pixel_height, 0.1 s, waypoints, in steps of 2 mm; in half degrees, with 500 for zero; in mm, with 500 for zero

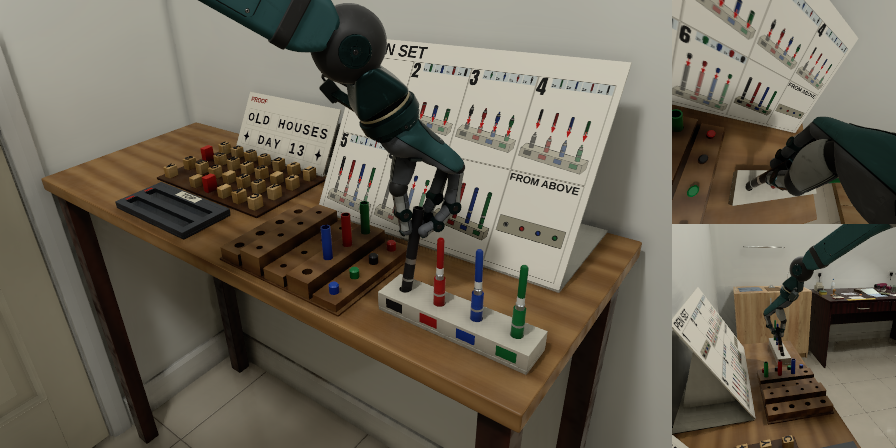R 78 341 601, -15 98 -9, 96 17 24, 3, tips 18 33 125, 23 51 125, 6 51 123. Camera 1257, -3 48 87, 100 7 0

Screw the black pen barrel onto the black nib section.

R422230457510523501497t501519493i498489496m500496498
